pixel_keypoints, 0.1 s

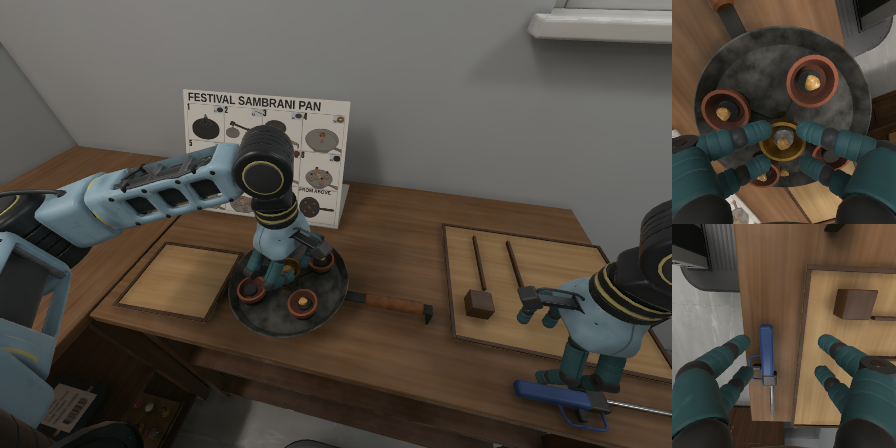R 300 174 375, 0 70 71, 17 -70 69, 66, tips 19 -41 132, 19 41 131, -19 41 131, -19 -41 131. L -81 82 471, 1 71 71, -60 57 -56, 19, tips 19 17 109, 19 -17 109, -19 -20 110, -19 22 110. Base. Head 12 45. Camera 493, 0 -71 -71

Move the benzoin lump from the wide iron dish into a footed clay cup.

R771620500723734495698637504t500500500i500500500m500501500r500499500 L424479527432567514448542521t500500500i500500500m500502499r500496499 B500500500
